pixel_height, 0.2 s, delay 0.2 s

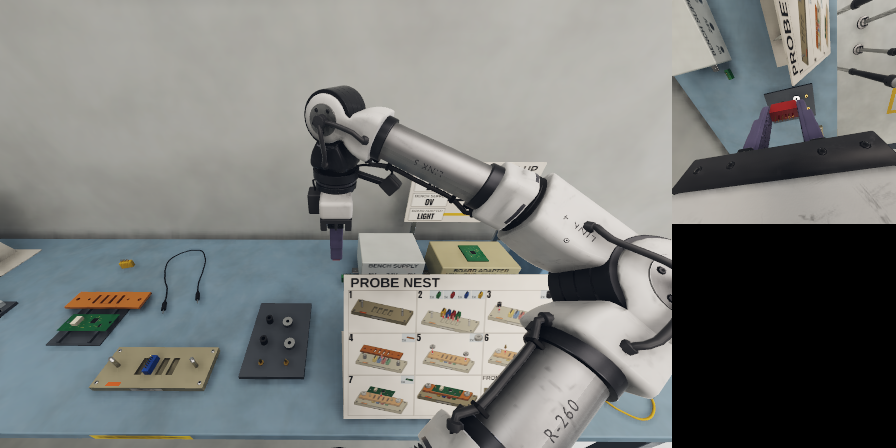R 1 285 342, 1 100 0, -1 0 -100, 35. Base. Camera 608, 0 57 82, 100 0 0

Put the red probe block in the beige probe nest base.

R336244324500500500490 B486581499
